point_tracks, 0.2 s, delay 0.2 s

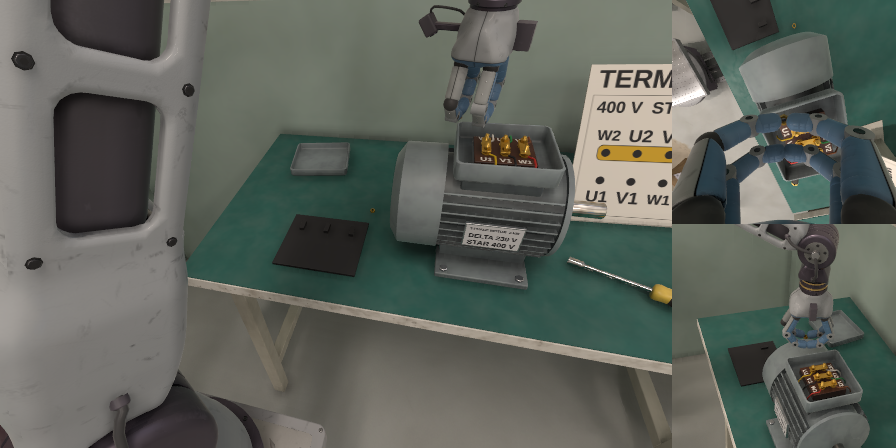R 199 -155 526, 7 73 68, 52 -61 60, 4, tips 19 -10 130, 18 11 130, -18 6 129, -18 -6 129. Base. Camera 535, -7 -73 -68
0: (486.9, 30.6, 0.445)
1: (466.3, 122.8, 0.519)
2: (471.1, 115.8, 0.534)
3: (0.019, -0.010, 0.130)
4: (0.018, 0.011, 0.130)
5: (-0.018, 0.006, 0.129)
6: (-0.018, -0.006, 0.129)
base: (0.000, 0.000, 0.000)

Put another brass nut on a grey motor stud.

0: (514.1, 31.4, 0.438)
1: (489.5, 123.7, 0.514)
2: (493.9, 118.0, 0.526)
3: (0.019, -0.006, 0.128)
4: (0.018, 0.005, 0.128)
5: (-0.018, 0.003, 0.128)
6: (-0.018, -0.003, 0.128)
